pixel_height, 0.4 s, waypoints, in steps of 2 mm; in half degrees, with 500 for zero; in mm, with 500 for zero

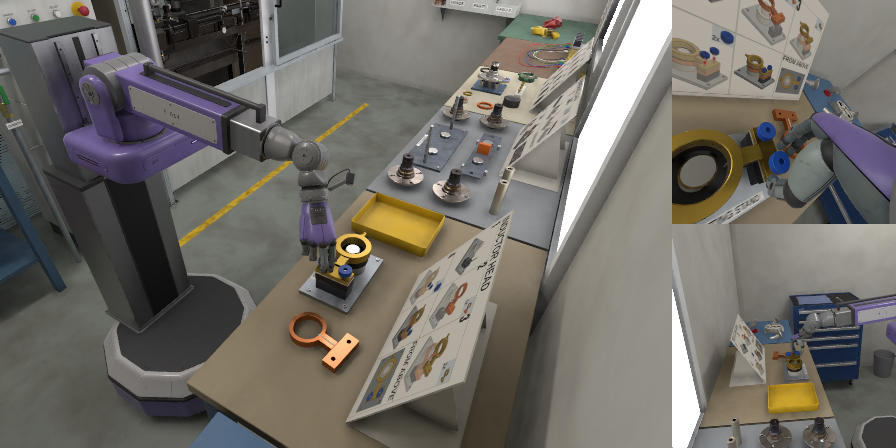R 1 638 670, 1 100 2, 18 2 -98, 38, tips 15 21 122, 24 74 123, 6 74 123, -9 31 78, -18 32 70. Camera 1594, 3 62 78, 100 -4 0

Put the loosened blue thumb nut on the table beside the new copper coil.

R324258478498570502501t500499500i500500500m500499500r500500499l500500500
